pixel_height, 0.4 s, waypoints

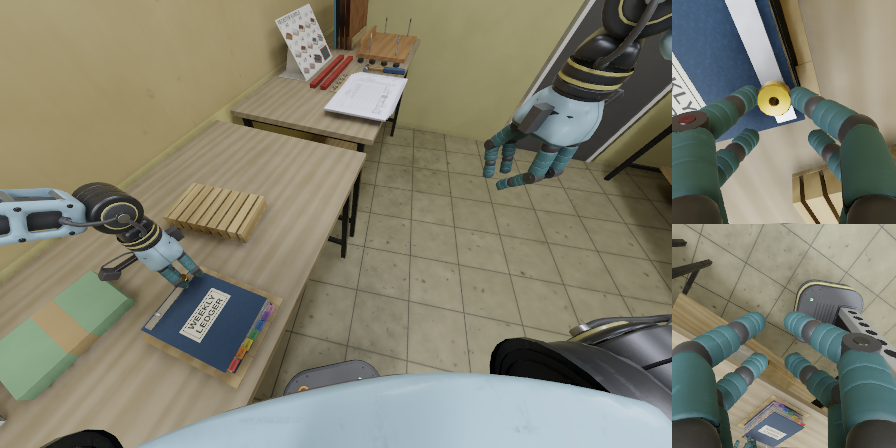R 290 255 287, 0 100 0, 34 0 -94, 12, tips 18 -21 131, 19 8 131, -19 8 131, -19 -21 131. L -354 489 223, 2 100 -3, -77 3 64, 20, tips 18 11 133, 19 -25 134, -19 -28 131, -19 28 131. Base. Camera 570, 0 80 59, 100 0 0

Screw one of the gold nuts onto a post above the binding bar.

R508175315500500500501i500500500m500500500r500500500 L185271081501522499485t500490496i500517496m500500500r500500500 B500500500
